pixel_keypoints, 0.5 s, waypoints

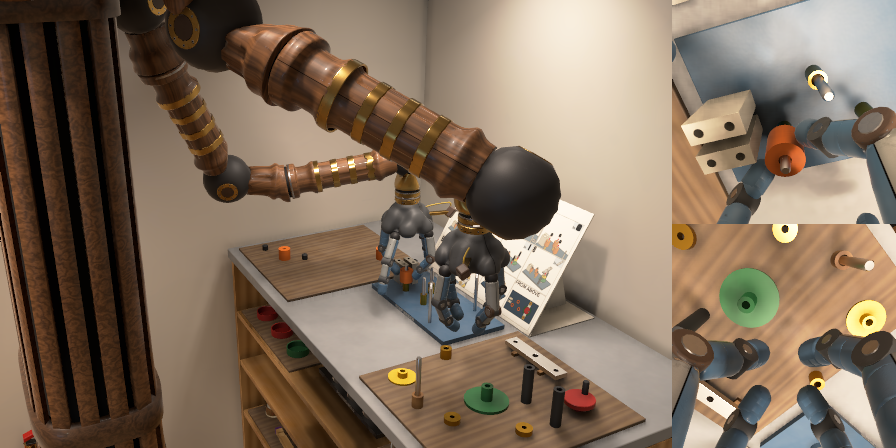R 246 176 1378, 1 93 36, -45 -32 83, 40, tips 0 -30 179, 30 0 179, 0 30 179, -30 0 179. L 171 114 1799, 2 93 36, 83 18 -52, 31, tips 0 26 178, 115 0 177, 0 -25 177, -116 0 177. Base. Camera 826, -1 -93 -36

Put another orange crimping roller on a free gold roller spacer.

R634552500639648502622630498t500500500i500500500m500500500r500500500 L569481495581554492557546497t500507501i528500483m500492501r473500484 B500500500
